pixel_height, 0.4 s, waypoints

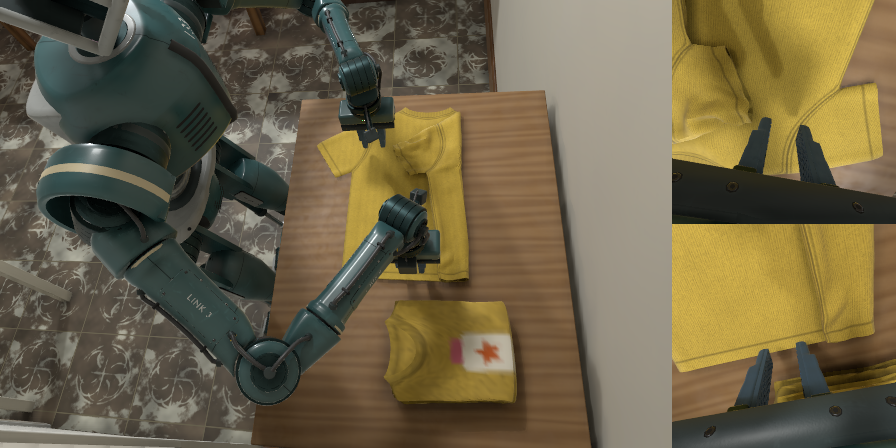R 8 871 329, 5 100 -1, 100 -5 -9, 27. L -55 870 632, 5 100 0, -99 5 9, 28. Base. Camera 921, -14 89 44, 99 16 0

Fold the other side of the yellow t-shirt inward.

R402259081501500505504 L369132082500500506502 B500500500
